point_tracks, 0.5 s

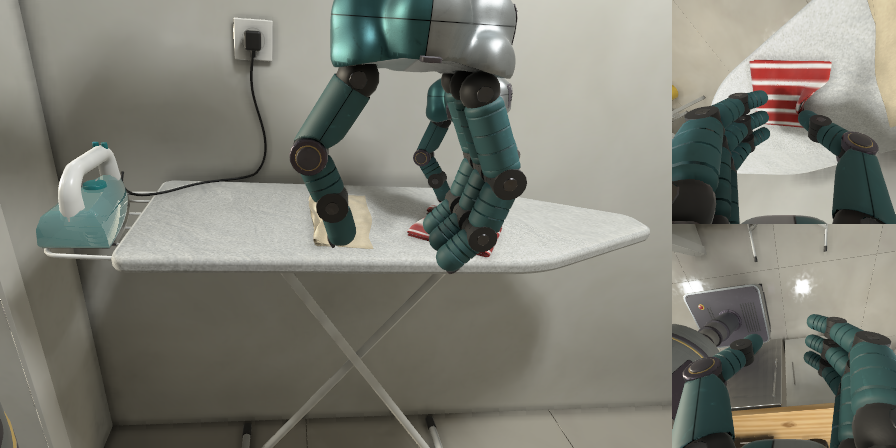R 58 0 435, -6 90 43, 100 6 1, 75, tips 0 -53 232, 37 50 235, 0 50 235, -37 50 235. L 255 -66 861, 7 93 37, -88 -12 46, 51, tips 0 40 231, 37 -39 234, 0 -39 234, -37 -39 234. Camera 1262, 7 -90 -43
0: (409.2, 101.3, 0.383)
1: (346.1, 220.1, 0.435)
2: (439.8, 226.0, 0.436)
3: (0.000, -0.053, 0.232)
4: (0.037, 0.050, 0.235)
5: (0.000, 0.050, 0.235)
6: (-0.037, 0.050, 0.235)
10: (465.6, 129.1, 0.816)
11: (445.1, 188.3, 0.877)
12: (481.4, 191.4, 0.845)
13: (0.000, 0.040, 0.231)
14: (0.037, -0.039, 0.234)
15: (0.000, -0.039, 0.234)
16: (-0.037, -0.039, 0.234)

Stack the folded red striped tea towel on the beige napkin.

0: (409.5, 101.4, 0.383)
1: (346.3, 220.2, 0.435)
2: (440.2, 226.1, 0.436)
6: (-0.037, 0.051, 0.235)
10: (444.3, 138.4, 0.830)
11: (440.3, 199.3, 0.876)
12: (469.5, 196.4, 0.846)
13: (0.000, 0.033, 0.231)
14: (0.037, -0.033, 0.234)
15: (0.000, -0.034, 0.234)
16: (-0.037, -0.033, 0.234)
